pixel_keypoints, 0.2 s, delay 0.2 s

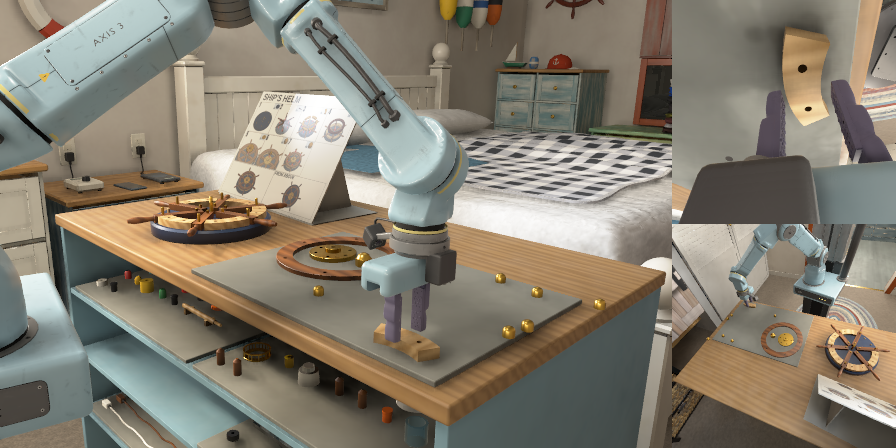R 96 117 724, -1 97 24, -72 16 -67, 36. Base. Camera 332, 1 -97 -25

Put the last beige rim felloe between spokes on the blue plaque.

R582516505 B500500500
